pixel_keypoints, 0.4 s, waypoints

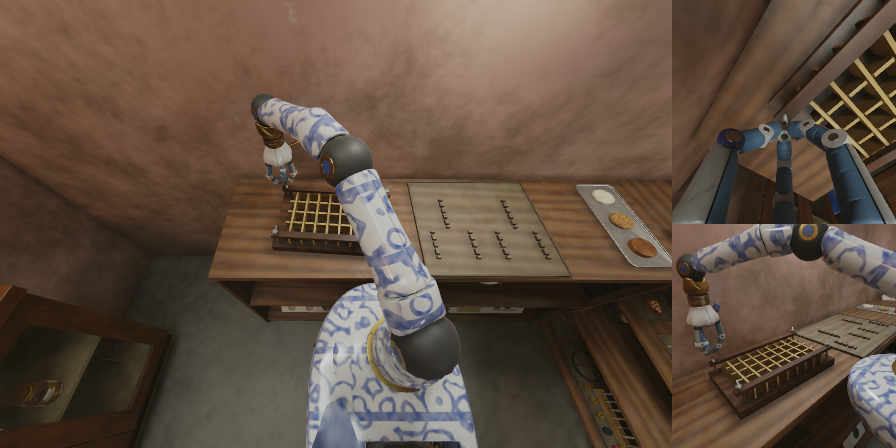R -180 -159 819, 0 54 84, 14 83 -53, 11, tips 0 -12 146, 11 6 146, -13 8 146. Base. Head 0 57. Camera 728, 0 -54 -84

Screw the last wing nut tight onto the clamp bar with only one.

R441390505448427501448434508t500512494i485491491m516490491 B500500500 E500500
